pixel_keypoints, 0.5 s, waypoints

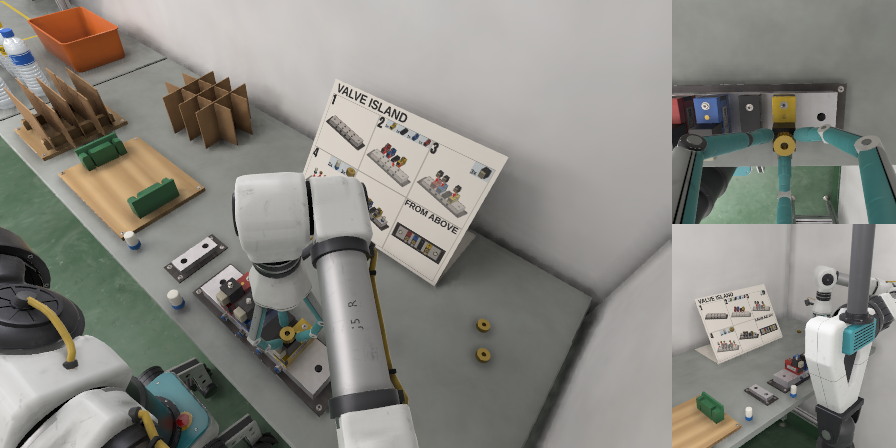R -80 179 619, -4 66 75, 31 72 -62, 26, tips 0 -20 199, 17 10 200, -16 10 200. Base. Camera 696, 2 -66 -75

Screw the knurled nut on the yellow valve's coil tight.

R446605500448646498454680502t500503500i497499500m502498500 B500500500
